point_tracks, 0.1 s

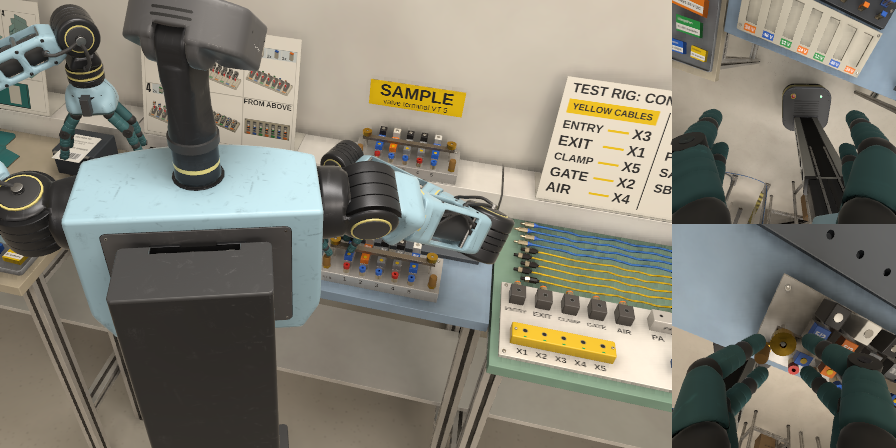R 4 43 1350, -4 75 66, 97 -13 20, 33, tips 19 -25 131, 19 24 131, -19 25 131, -19 -24 131. L -427 -143 1127, -4 75 66, 99 -4 11, 112, tips 19 66 131, 19 -66 131, -19 -66 131, -19 66 131. Base. Camera 992, 4 -75 -66
0: (339.3, 200.0, 1.271)
1: (325.2, 244.0, 1.345)
2: (348.5, 240.7, 1.356)
3: (0.019, -0.025, 0.131)
4: (0.019, 0.024, 0.131)
5: (-0.019, 0.025, 0.131)
6: (-0.019, -0.024, 0.131)
10: (88.1, 86.4, 1.049)
11: (139.6, 144.1, 1.135)
12: (65.4, 146.2, 1.120)
13: (0.019, 0.066, 0.131)
14: (0.019, -0.066, 0.131)
15: (-0.019, -0.066, 0.131)
16: (-0.019, 0.066, 0.131)
base: (0.000, 0.000, 0.000)

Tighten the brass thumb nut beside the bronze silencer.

0: (343.3, 198.6, 1.275)
1: (331.8, 246.1, 1.340)
2: (349.2, 235.7, 1.368)
3: (0.019, -0.024, 0.131)
4: (0.019, 0.024, 0.132)
5: (-0.019, 0.025, 0.132)
10: (88.3, 86.4, 1.048)
11: (139.7, 144.2, 1.135)
12: (65.4, 146.2, 1.120)
